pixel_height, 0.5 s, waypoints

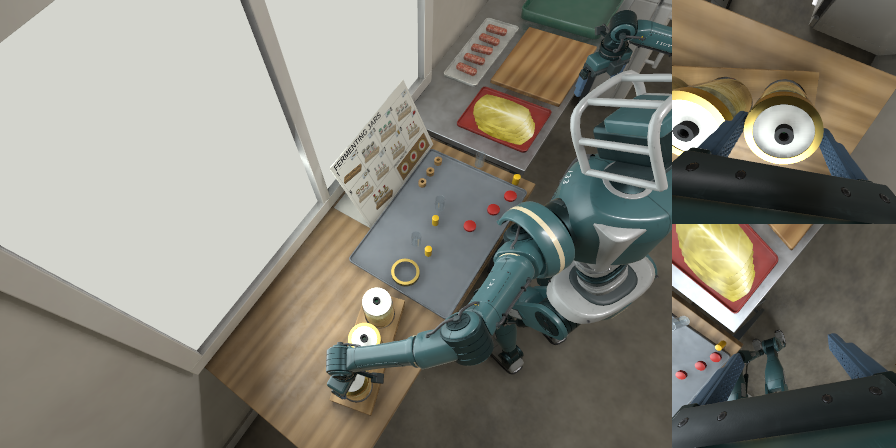R 617 1115 1030, 0 100 0, 94 0 34, 110. L -165 1252 219, 0 100 0, -51 0 -86, 92. Base. Camera 1400, -14 87 48, 99 16 0

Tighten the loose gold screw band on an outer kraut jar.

R595084285 L351377148500609500491 B500500500
